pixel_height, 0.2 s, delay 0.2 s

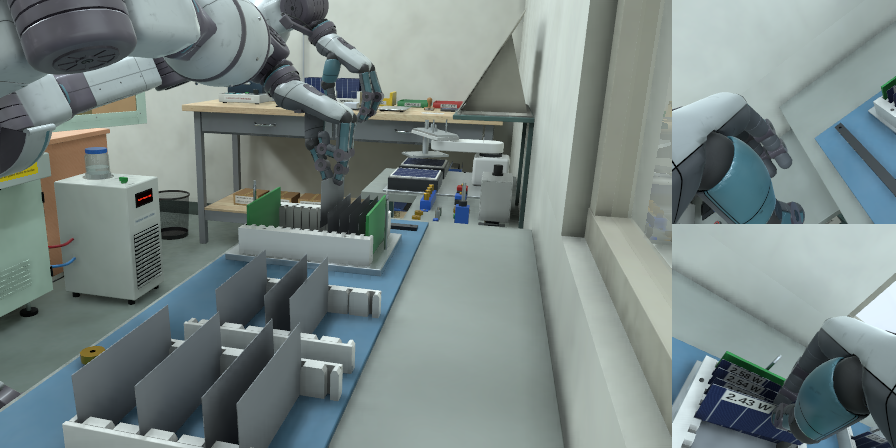R -3 205 1041, 9 99 -14, 88 -14 -45, 0, tips 21 50 153, 25 66 155, 9 55 79. L 30 125 1342, -1 100 0, -94 -1 34, 41, tips 22 -27 153, 30 -89 155, 6 -88 155. Base. Camera 351, 0 27 96, 100 -2 0

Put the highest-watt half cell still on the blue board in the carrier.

R329186124506500496501t501508498i501492498m500500500 L348112225500500500501t500501500i500500500m500499500 B500500500
